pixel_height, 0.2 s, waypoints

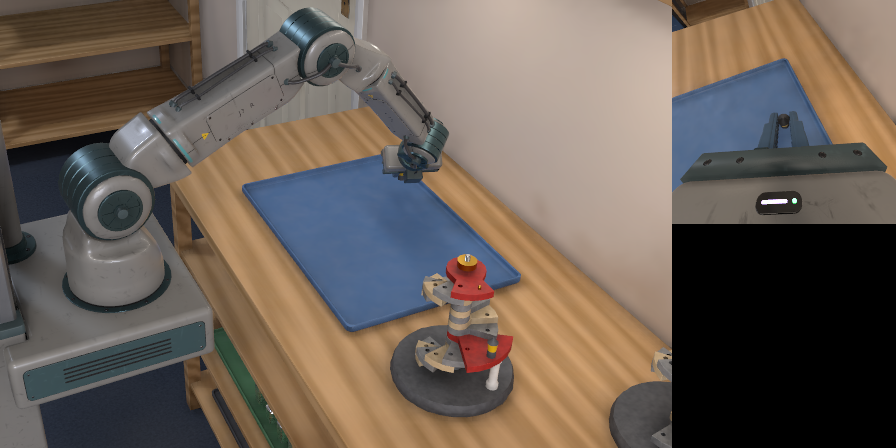R 169 961 1631, -10 71 70, 99 0 14, 15. Base. Camera 1024, 2 56 83, 100 -3 0

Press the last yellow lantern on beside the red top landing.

R410160124500500500485 B500500500
